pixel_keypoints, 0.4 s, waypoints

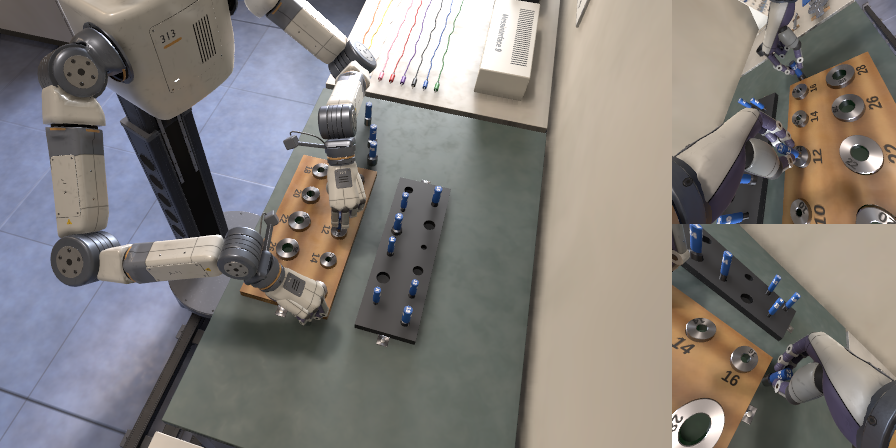R -61 173 1039, 0 57 82, 97 21 -14, 10, tips 15 33 124, 23 57 125, 6 60 125, -10 42 56, -22 42 51. L 7 -11 1149, 2 60 80, -13 -79 59, 6, tips 16 -34 124, 25 -56 125, 6 -55 125, -10 -43 56, -22 -42 51. Camera 1009, 0 -58 -82

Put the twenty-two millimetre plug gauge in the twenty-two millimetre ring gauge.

R465563480464606481473609483t501509497i500497500m500495498r500499501l500500500 L501441503500480509504505497t500515500i501486500m500485500r500502504l501502502
